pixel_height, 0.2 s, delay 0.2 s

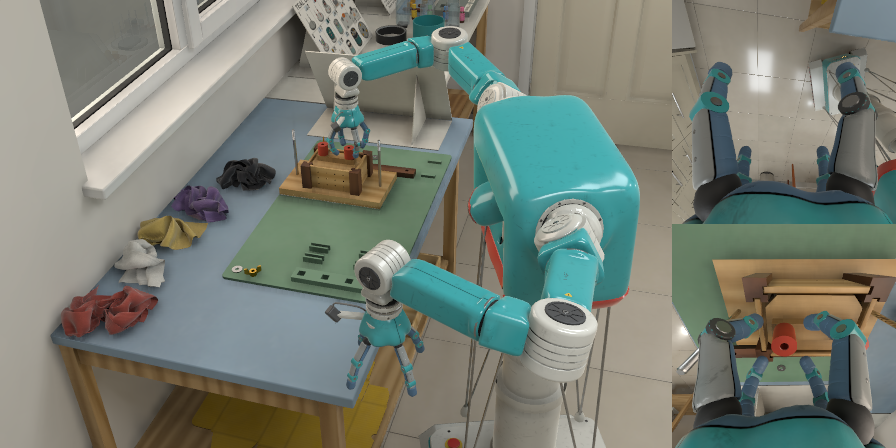R -27 1080 1923, 0 100 0, -42 0 91, 61, tips 0 -38 124, 37 0 123, 0 37 123, -37 0 123. L 28 1007 1024, 0 100 0, -54 0 84, 126, tips 0 73 123, 73 0 123, 0 -73 123, -73 0 123. Base. Camera 1224, -3 57 82, 100 6 0

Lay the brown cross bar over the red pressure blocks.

R348139166500500500565t500467499i536500500m500535500r464500500 L385364217 B500500500
